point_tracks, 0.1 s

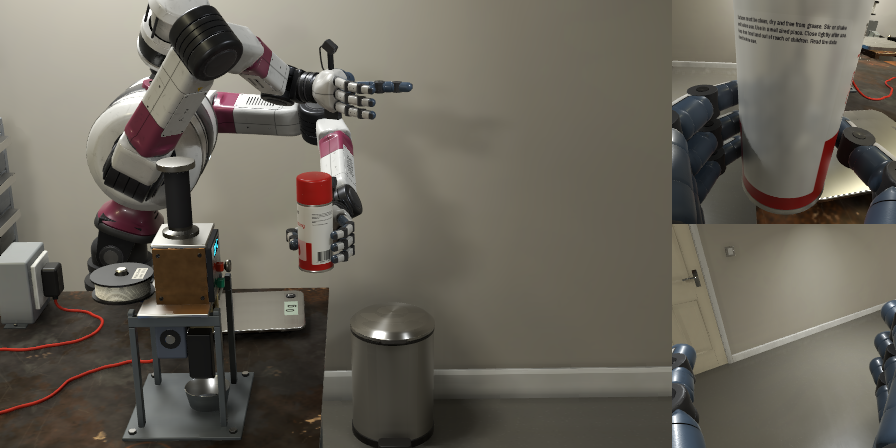R 93 -241 1928, 87 14 -48, -50 29 -82, 126, tips 0 -76 145, 23 74 146, 0 74 146, -23 74 147. L -35 39 1906, -19 33 -93, -98 -4 18, 58, tips 0 41 145, 23 -34 147, 0 -34 147, -23 -34 147. Camera 761, -2 -95 -33
0: (329.5, 88.2, 1.985)
1: (402.6, 86.2, 1.988)
2: (366.6, 101.2, 1.868)
3: (0.000, -0.076, 0.145)
4: (0.023, 0.074, 0.146)
5: (0.000, 0.074, 0.146)
6: (-0.023, 0.074, 0.147)
10: (328.6, 222.8, 2.018)
11: (295.6, 243.0, 1.913)
12: (336.8, 244.9, 1.899)
13: (0.000, 0.041, 0.145)
14: (0.023, -0.034, 0.147)
15: (0.000, -0.034, 0.147)
16: (-0.023, -0.034, 0.147)

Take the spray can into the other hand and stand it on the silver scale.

0: (329.4, 88.2, 1.985)
1: (402.5, 86.1, 1.988)
2: (366.5, 101.2, 1.868)
3: (0.000, -0.075, 0.145)
10: (309.1, 228.3, 1.999)
11: (278.6, 249.2, 1.893)
12: (312.0, 250.8, 1.882)
13: (0.000, 0.011, 0.138)
14: (0.023, -0.018, 0.144)
15: (0.000, -0.018, 0.144)
16: (-0.023, -0.018, 0.144)
